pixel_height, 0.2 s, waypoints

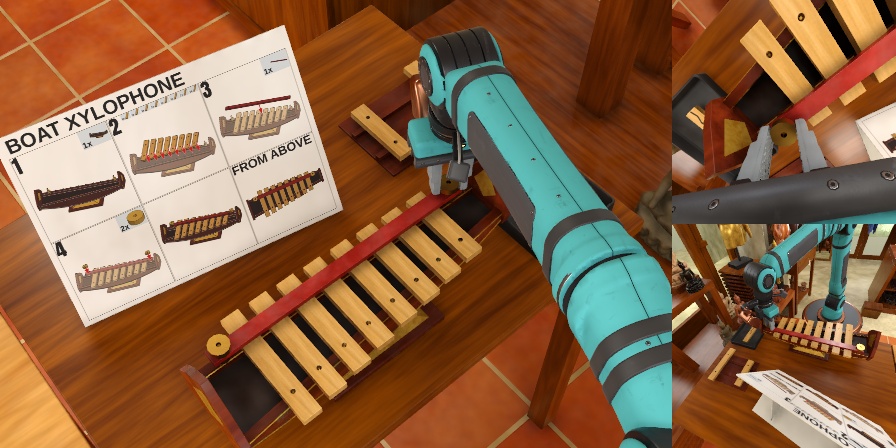R 101 1001 753, -2 100 1, -98 -1 -20, 27. Camera 1140, -4 82 57, 100 5 0

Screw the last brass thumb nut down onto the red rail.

R447181139499563500495
